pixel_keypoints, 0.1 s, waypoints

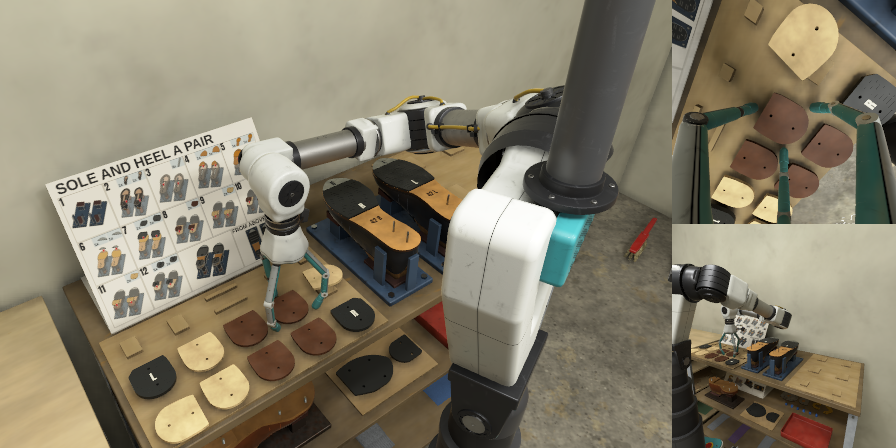R -92 162 1081, 0 78 62, 62 49 -61, 89, tips 0 -51 200, 44 25 199, -44 25 200. Base. Camera 823, 0 -78 -62

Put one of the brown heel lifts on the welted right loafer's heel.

R449555500438601498468646502t500503500i498499500m502499500 B500500500
